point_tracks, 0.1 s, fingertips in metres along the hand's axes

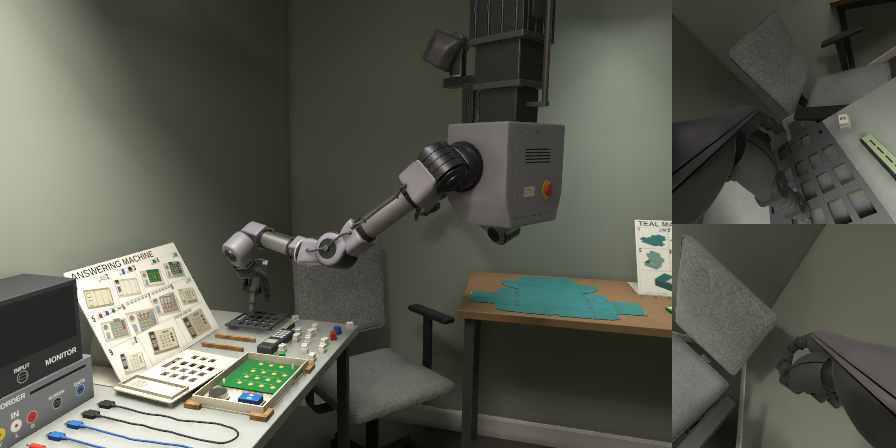R 385 -17 2096, 0 99 14, -65 -11 75, 0, tips 33 78 94, 26 110 121, 5 40 64, -11 37 59, -27 36 54. L -246 249 1615, 1 99 15, -23 14 -96, 63, tips 15 7 124, 25 -99 126, 5 -44 74, -11 -40 66, -27 -38 59. Base. Camera 543, -1 -99 -14
0: (429.5, 189.7, 2.079)
1: (430.7, 219.2, 2.089)
2: (426.9, 218.7, 2.104)
3 thumb: (0.033, 0.078, 0.094)
4 index: (0.026, 0.110, 0.121)
5 middle: (0.005, 0.040, 0.064)
6 ring: (-0.011, 0.037, 0.059)
7 little: (-0.027, 0.036, 0.054)
10: (256.2, 264.6, 1.598)
11: (252.3, 305.6, 1.575)
12: (262.2, 297.9, 1.655)
13 thumb: (0.015, 0.007, 0.124)
14 index: (0.025, -0.099, 0.126)
15 middle: (0.005, -0.044, 0.074)
16 ring: (-0.011, -0.040, 0.066)
17 little: (-0.027, -0.038, 0.059)
base: (0.000, 0.000, 0.000)

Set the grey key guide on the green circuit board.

0: (429.3, 190.0, 2.078)
1: (430.6, 219.4, 2.088)
2: (426.8, 218.9, 2.103)
4 index: (0.027, 0.110, 0.121)
10: (256.0, 264.7, 1.596)
11: (252.0, 305.7, 1.574)
12: (261.9, 298.0, 1.653)
13 thumb: (0.015, 0.006, 0.124)
14 index: (0.025, -0.098, 0.126)
17 little: (-0.027, -0.038, 0.060)
base: (0.005, -0.004, -0.019)
